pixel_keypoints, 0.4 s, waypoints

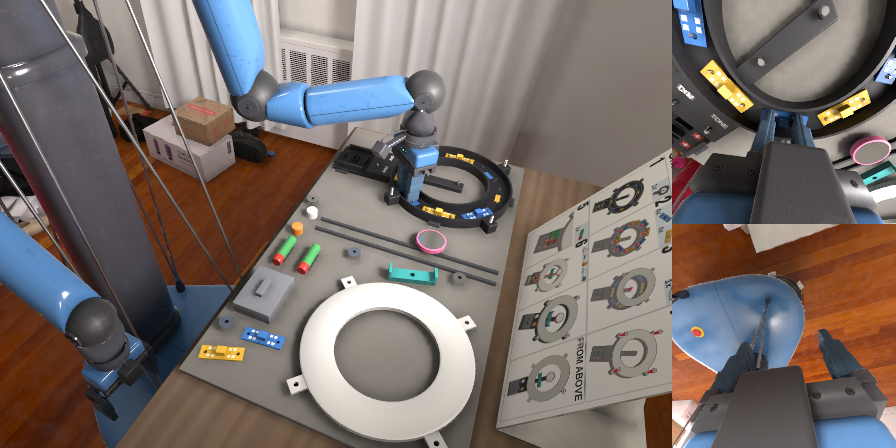R -392 317 872, -3 73 69, -47 60 -65, 94. L 151 -71 958, -3 73 68, 38 64 -67, 27. Base. Camera 1393, 3 -73 -69

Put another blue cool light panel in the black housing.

R276696500 L580372496576453498566437494 B500500500
